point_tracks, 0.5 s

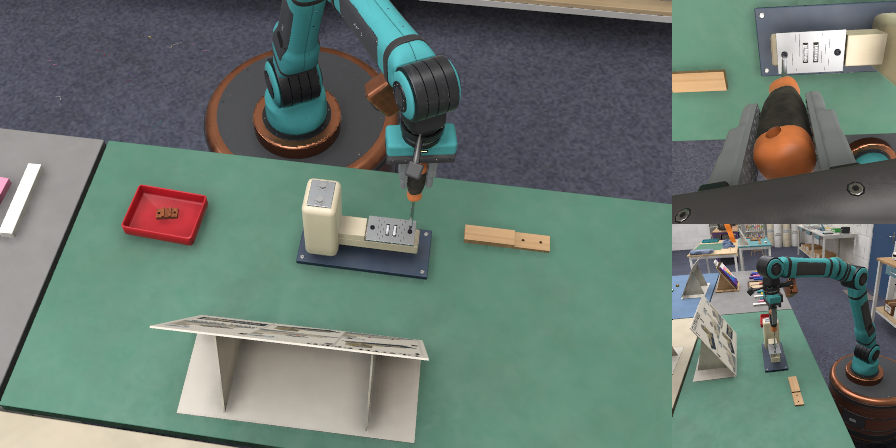R 139 -77 1304, 2 55 83, -100 3 0, 33. Camera 1295, -2 -55 -83
0: (420.5, 133.3, 1.204)
1: (430.6, 178.1, 1.304)
2: (400.0, 179.1, 1.304)

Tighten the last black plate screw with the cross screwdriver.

0: (419.9, 137.4, 1.212)
1: (420.3, 184.0, 1.309)
2: (408.7, 180.1, 1.314)
